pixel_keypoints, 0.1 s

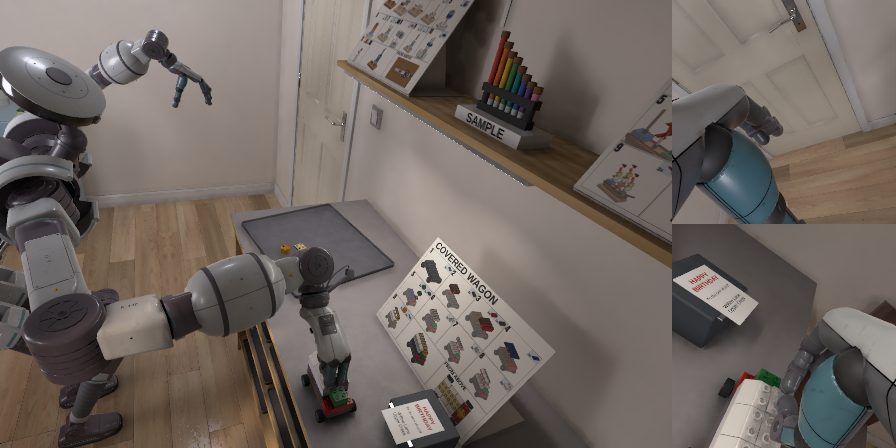R -16 338 892, -10 86 49, 36 49 -79, 0, tips 24 46 134, 27 70 135, 8 54 93. L -606 -514 1693, -11 84 53, -78 26 -57, 119, tips 21 14 152, 30 -130 154, 6 -130 154. Camera 866, 11 -84 -53

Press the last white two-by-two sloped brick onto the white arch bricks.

R497669504489720506493734501t500500500i500500500m500500500
